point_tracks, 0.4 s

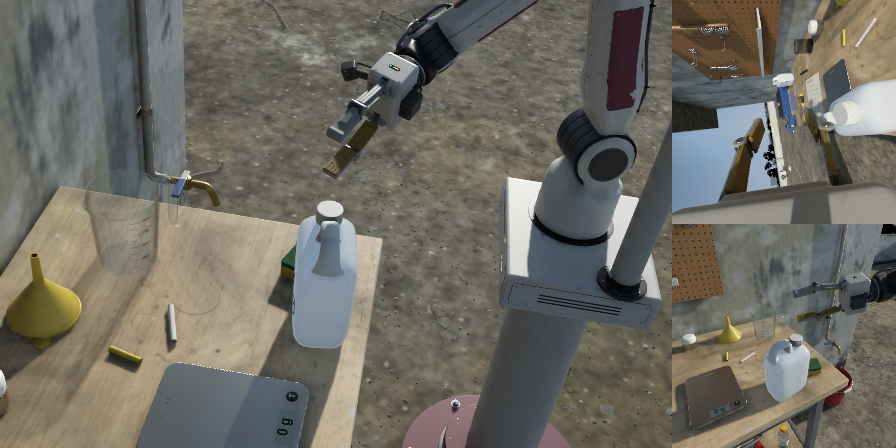R 3 -109 1258, -55 65 -53, -8 59 80, 70. Camera 1033, 9 -76 -64
0: (379.6, 101.0, 1.322)
1: (339.5, 127.0, 1.222)
2: (334.5, 167.8, 1.294)

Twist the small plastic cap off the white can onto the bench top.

0: (383.1, 101.4, 1.324)
1: (363.7, 161.9, 1.248)
2: (332.5, 167.8, 1.326)
